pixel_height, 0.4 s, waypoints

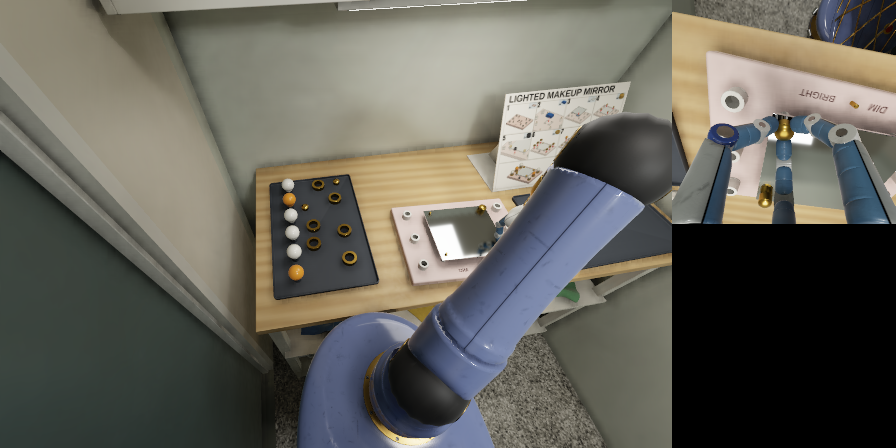R 453 645 406, 0 100 0, -98 0 19, 16, tips 0 -15 146, 14 8 146, -15 8 146. Base. Camera 706, 0 80 60, 100 0 0

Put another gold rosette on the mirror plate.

R504246061500500500507t500496501i503502500m497502500
